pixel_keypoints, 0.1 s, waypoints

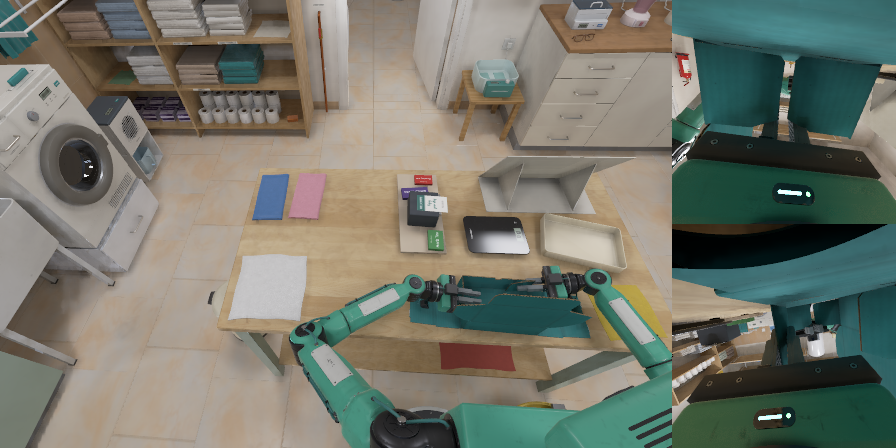R 619 206 1124, -93 11 35, -12 81 -57, 10. L 451 237 1077, 99 15 -1, 13 -84 53, 14. Base. Camera 1988, -5 -58 -81

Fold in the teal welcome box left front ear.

R734587499690582502692598496 L601602506637600509638619503 B500500500
